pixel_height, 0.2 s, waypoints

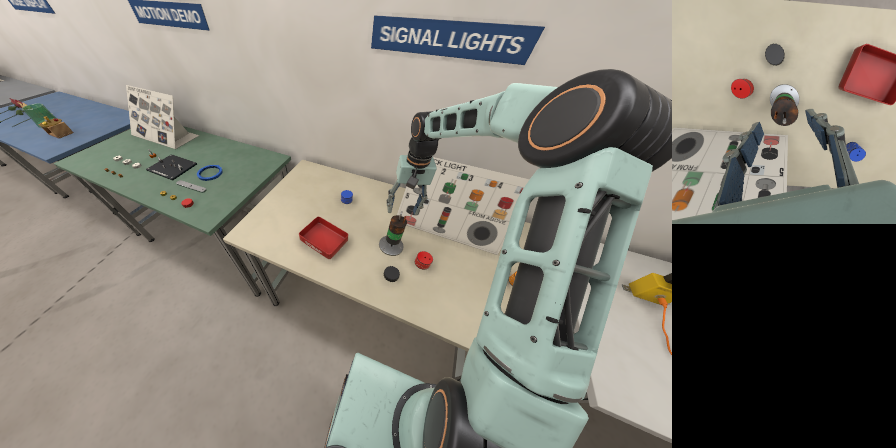R 229 538 539, 0 100 0, -99 0 10, 76. Base. Camera 762, 0 76 65, 100 0 0

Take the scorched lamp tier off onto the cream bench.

R400214187501500500500 B500500500
